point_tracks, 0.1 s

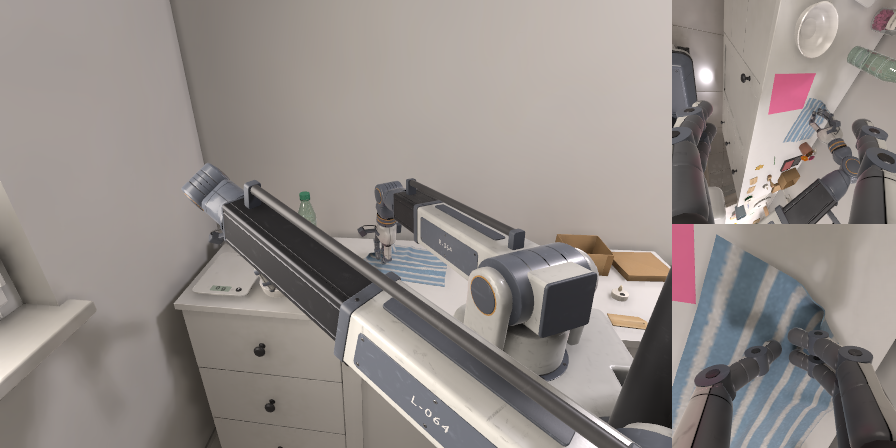R 147 106 1226, 1 77 64, -18 -63 76, 6, tips 0 -11 145, 12 12 147, -12 12 146. L -132 65 851, 33 51 79, -10 -82 57, 126, tips 0 75 145, 12 -74 147, -12 -74 147. Camera 1478, -5 -89 -46
0: (384.8, 227.5, 1.149)
1: (383.1, 259.6, 1.216)
2: (380.9, 254.0, 1.235)
3: (0.000, -0.011, 0.145)
4: (0.012, 0.012, 0.147)
5: (-0.012, 0.012, 0.146)
10: (245.7, 225.0, 0.756)
11: (273.8, 225.4, 0.892)
12: (274.5, 283.4, 0.809)
13: (0.000, 0.075, 0.145)
14: (0.012, -0.074, 0.147)
15: (-0.012, -0.074, 0.147)

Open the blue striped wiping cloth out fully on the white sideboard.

0: (384.4, 226.9, 1.155)
1: (383.5, 260.7, 1.215)
2: (380.5, 253.5, 1.242)
3: (0.000, -0.017, 0.145)
4: (0.012, 0.016, 0.147)
5: (-0.012, 0.015, 0.146)
10: (245.7, 225.1, 0.756)
11: (273.8, 225.5, 0.893)
12: (274.4, 283.4, 0.810)
